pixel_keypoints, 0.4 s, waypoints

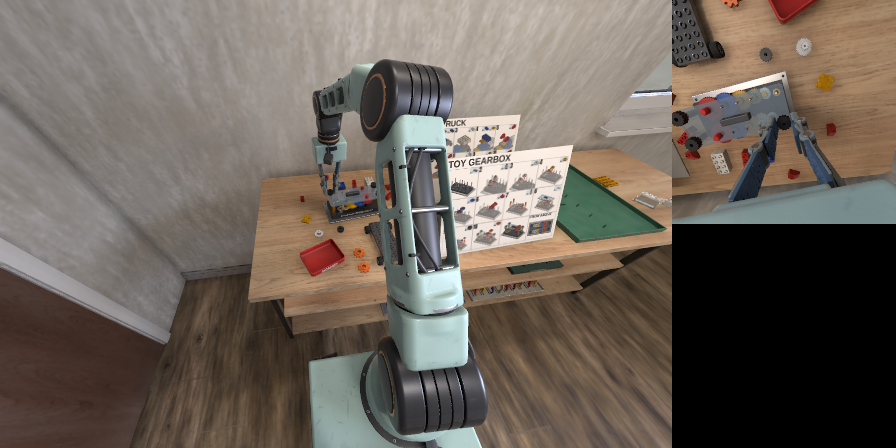R -21 -126 794, 0 67 74, -96 20 -18, 23. Base. Head -8 48. Camera 605, 0 -67 -74

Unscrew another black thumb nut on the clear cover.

R492401500495442506491449494 B500500500 E501499
